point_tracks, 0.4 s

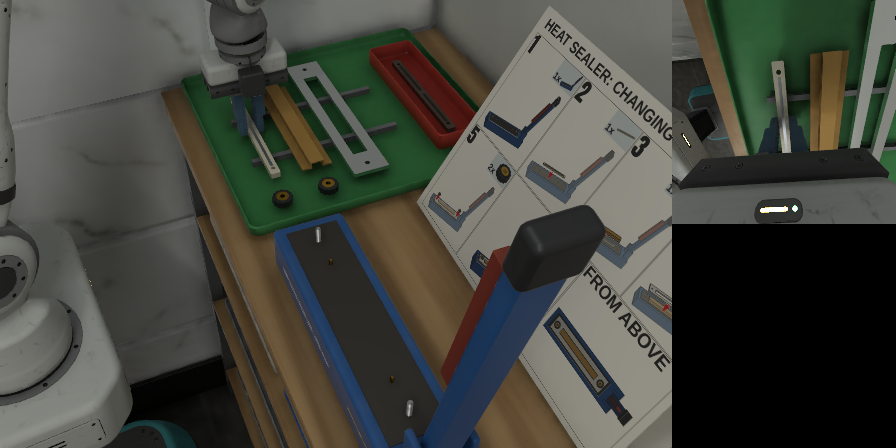R -125 -146 1129, 1 71 71, 93 -27 26, 14. Base. Camera 717, -1 -71 -70
0: (241.6, 51.7, 1.044)
1: (238.4, 125.5, 1.125)
2: (260.5, 120.0, 1.134)
base: (0.000, 0.000, 0.000)

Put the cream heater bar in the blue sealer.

0: (241.2, 46.9, 1.039)
1: (242.5, 120.4, 1.122)
2: (255.7, 117.1, 1.127)
